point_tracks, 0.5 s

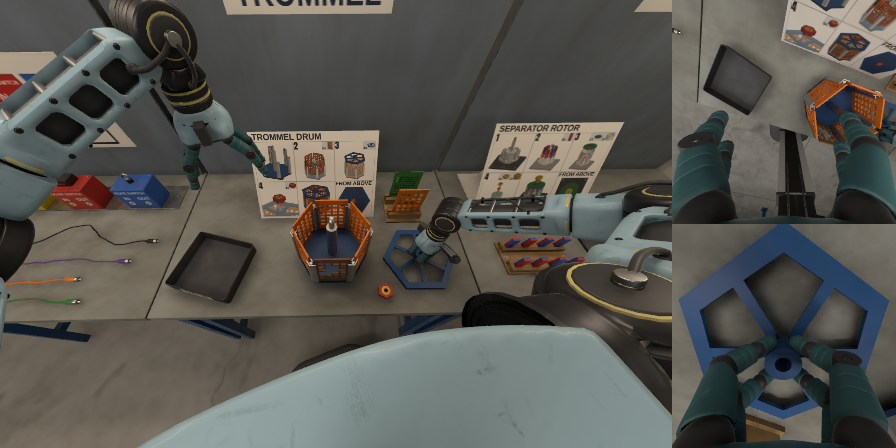R 276 100 728, 0 55 83, -85 43 -29, 12, tips 19 -14 131, 19 14 130, -19 13 130, -19 -15 130. L -217 -109 453, 0 56 83, 94 -27 18, 112, tips 19 66 131, 19 -66 131, -19 -66 131, -19 66 131. Base. Camera 693, 0 -55 -83
0: (433.4, 235.1, 0.628)
1: (423.5, 251.6, 0.732)
2: (416.2, 256.2, 0.723)
3: (0.019, -0.014, 0.131)
4: (0.019, 0.014, 0.130)
5: (-0.019, 0.013, 0.130)
6: (-0.019, -0.015, 0.130)
10: (197.5, 111.3, 0.353)
11: (260.5, 161.7, 0.465)
12: (193.2, 176.6, 0.440)
13: (0.019, 0.066, 0.131)
14: (0.019, -0.066, 0.131)
15: (-0.019, -0.066, 0.131)
16: (-0.019, 0.066, 0.131)
base: (0.000, 0.000, 0.000)

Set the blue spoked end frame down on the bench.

0: (433.1, 235.0, 0.628)
1: (421.9, 252.3, 0.731)
2: (417.3, 255.2, 0.725)
3: (0.017, 0.004, 0.123)
4: (0.022, -0.015, 0.113)
5: (-0.016, -0.016, 0.113)
6: (-0.016, 0.015, 0.113)
10: (197.3, 111.4, 0.352)
11: (260.4, 161.7, 0.464)
12: (193.0, 176.7, 0.440)
